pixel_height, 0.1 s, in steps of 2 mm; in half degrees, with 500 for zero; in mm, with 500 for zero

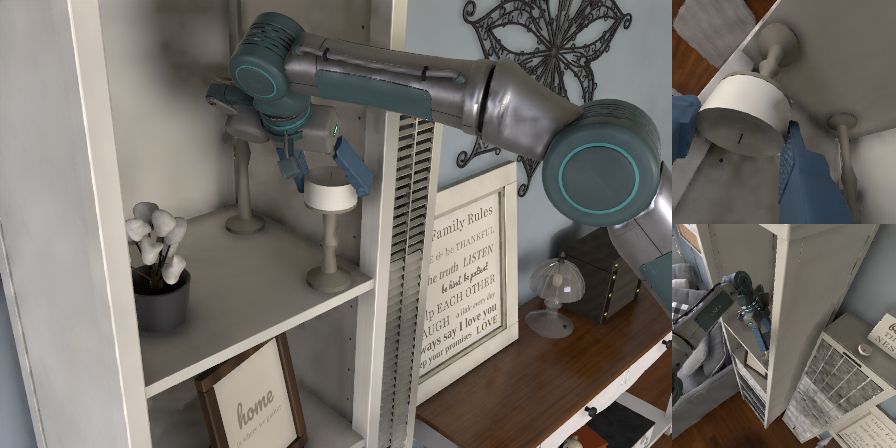R -32 397 939, 16 83 54, -96 0 28, 77. Camera 1960, 1 44 90, 100 -3 0

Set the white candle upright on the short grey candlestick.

R306179781500500500513
